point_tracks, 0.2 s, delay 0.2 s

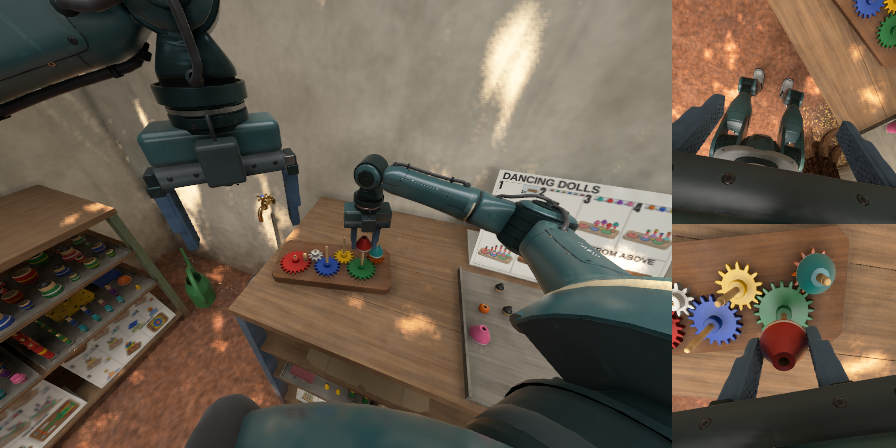R 75 53 604, 0 78 62, 100 0 0, 43. L -112 1 278, 0 78 62, 92 -24 30, 110. Base. Camera 550, 0 -78 -62
0: (366.7, 205.7, 0.529)
1: (351.2, 242.7, 0.604)
2: (374.4, 242.7, 0.604)
10: (211.9, 121.0, 0.203)
11: (295.9, 212.3, 0.298)
12: (186.0, 237.8, 0.258)
base: (0.000, 0.000, 0.000)

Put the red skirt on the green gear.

0: (366.5, 207.8, 0.531)
1: (352.4, 244.4, 0.606)
2: (372.9, 244.4, 0.606)
10: (211.8, 120.9, 0.203)
11: (295.9, 212.3, 0.298)
12: (185.9, 237.8, 0.258)
